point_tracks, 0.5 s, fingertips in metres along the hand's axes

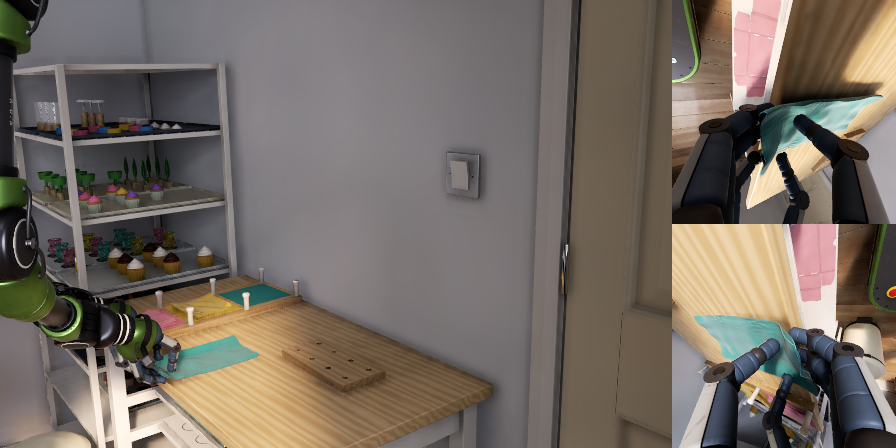R -355 304 1378, 29 71 65, -78 56 -26, 10, tips 0 -13 144, 12 13 146, -12 13 146. L -401 296 1435, 55 78 30, 58 -61 54, 20, tips 0 19 146, 12 -18 146, -12 -18 147. Base. Camera 1383, -3 -98 -21
0: (136.0, 335.1, 1.300)
1: (169.9, 365.3, 1.381)
2: (157.8, 374.1, 1.374)
3 thumb: (0.000, -0.013, 0.144)
4 index: (0.012, 0.013, 0.146)
5 middle: (-0.012, 0.013, 0.146)
10: (113.1, 319.0, 1.400)
11: (156.0, 353.3, 1.446)
12: (142.4, 366.8, 1.424)
13 thumb: (0.000, 0.019, 0.146)
14 index: (0.012, -0.018, 0.146)
15 middle: (-0.012, -0.018, 0.147)
base: (0.000, 0.000, 0.000)

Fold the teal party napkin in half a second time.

0: (135.8, 335.8, 1.300)
1: (171.9, 364.3, 1.383)
2: (155.4, 376.3, 1.373)
3 thumb: (0.000, -0.019, 0.145)
4 index: (0.012, 0.018, 0.147)
5 middle: (-0.012, 0.019, 0.147)
10: (113.3, 319.8, 1.399)
11: (156.3, 354.0, 1.446)
12: (142.6, 367.6, 1.424)
13 thumb: (0.000, 0.020, 0.146)
15 middle: (-0.012, -0.019, 0.147)
